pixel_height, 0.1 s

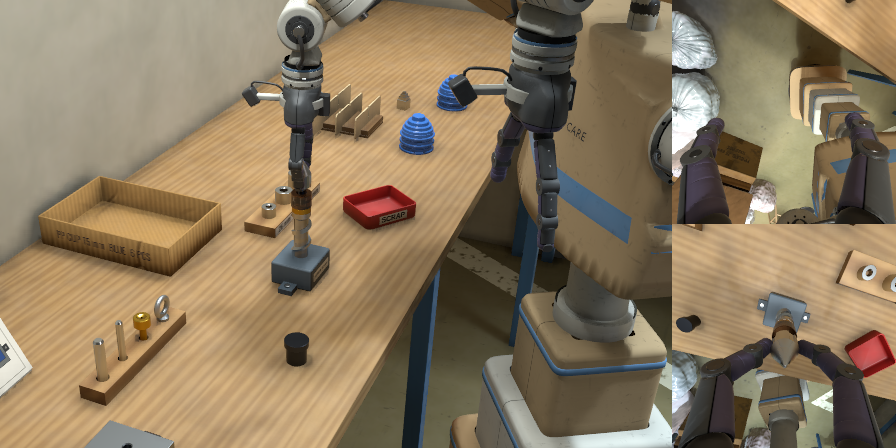R -37 572 1175, 0 100 0, 14 0 99, 23, tips 0 -19 146, 0 20 146. L 203 409 790, 0 100 0, -15 0 99, 126, tips 0 75 146, 0 -74 147. Base. Camera 753, 1 49 87, 100 -3 0

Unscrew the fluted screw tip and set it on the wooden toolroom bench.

R301173184500448500485t500522490i500469485 L520201345500500500500 B500500500
